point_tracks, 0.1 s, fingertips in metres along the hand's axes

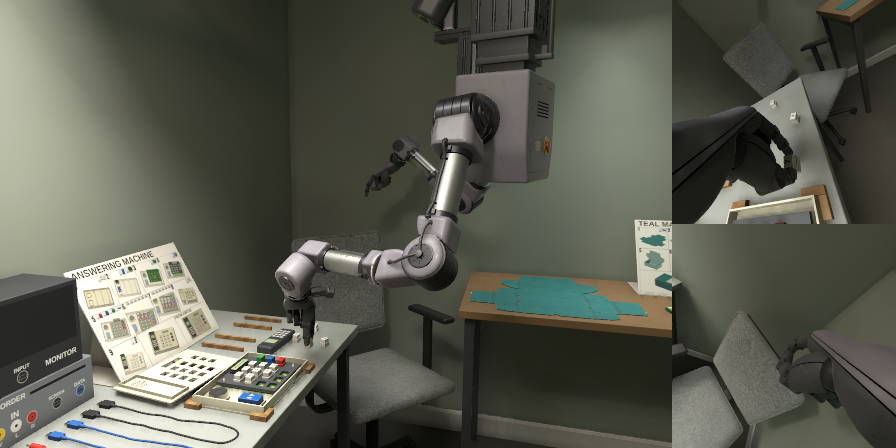R 180 -115 2012, 1 99 14, -83 -7 55, 0, tips 33 78 94, 26 110 121, 5 40 64, -11 37 59, -27 36 54. L -73 292 1309, 1 99 15, -4 15 -99, 6, tips 15 -32 124, 22 -61 126, 5 -44 69, -11 -40 61, -27 -38 56. Base. Camera 543, -1 -99 -14
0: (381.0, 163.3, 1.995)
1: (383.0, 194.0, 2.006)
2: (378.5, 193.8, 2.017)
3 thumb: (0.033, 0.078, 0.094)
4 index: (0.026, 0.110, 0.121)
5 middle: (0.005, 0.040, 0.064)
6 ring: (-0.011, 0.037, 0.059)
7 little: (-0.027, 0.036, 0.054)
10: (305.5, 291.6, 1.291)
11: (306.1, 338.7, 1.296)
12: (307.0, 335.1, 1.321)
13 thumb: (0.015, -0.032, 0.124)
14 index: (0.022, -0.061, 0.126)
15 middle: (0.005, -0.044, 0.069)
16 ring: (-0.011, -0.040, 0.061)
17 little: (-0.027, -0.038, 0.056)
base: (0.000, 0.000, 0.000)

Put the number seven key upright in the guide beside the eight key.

0: (380.9, 163.3, 1.995)
1: (382.9, 194.0, 2.006)
2: (378.5, 193.8, 2.017)
4 index: (0.027, 0.110, 0.121)
10: (293.0, 293.6, 1.245)
11: (294.7, 341.4, 1.258)
12: (295.6, 338.0, 1.278)
13 thumb: (0.016, -0.039, 0.122)
14 index: (0.022, -0.054, 0.124)
15 middle: (0.005, -0.044, 0.066)
16 ring: (-0.011, -0.041, 0.060)
17 little: (-0.027, -0.038, 0.054)
